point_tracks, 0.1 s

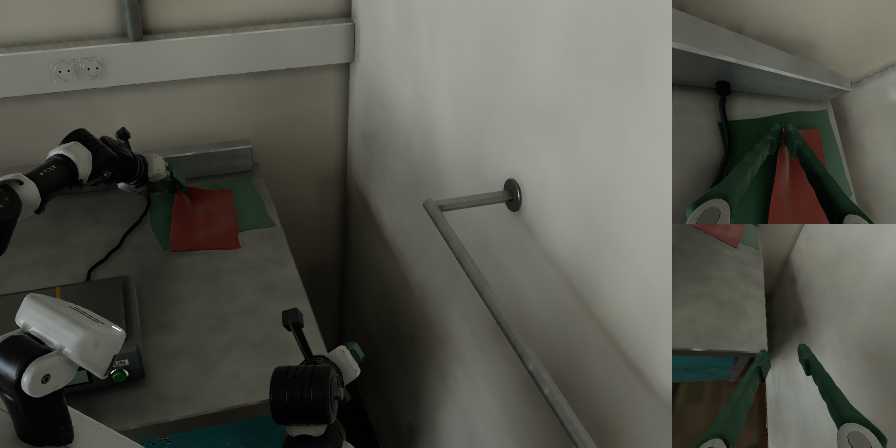R 5 216 1191, 18 2 98, 82 -56 -13, 44. L -356 -84 1727, 37 16 91, 89 -33 -31, 2. Camera 1878, 2 -80 -59
0: (323.4, 375.3, 1.073)
1: (321.4, 372.8, 1.195)
2: (354.9, 350.9, 1.187)
10: (145.7, 174.0, 1.618)
11: (181.6, 184.1, 1.724)
12: (173.4, 187.5, 1.731)

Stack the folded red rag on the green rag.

0: (323.5, 375.3, 1.074)
1: (321.5, 372.8, 1.196)
2: (355.0, 350.9, 1.188)
10: (145.0, 175.0, 1.625)
11: (180.7, 185.0, 1.732)
12: (173.4, 188.1, 1.738)
